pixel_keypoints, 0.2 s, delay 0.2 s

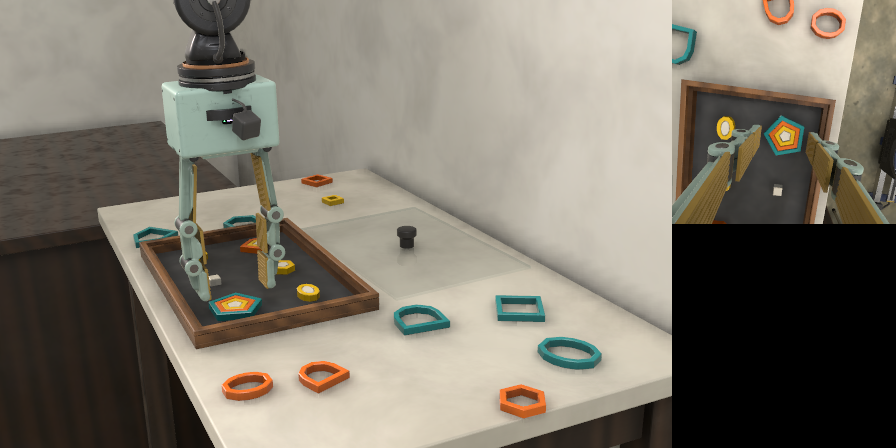R -128 61 1058, 4 94 33, -92 16 -35, 71. Camera 459, -3 -94 -33

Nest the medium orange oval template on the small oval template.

R394438419435576423366597421
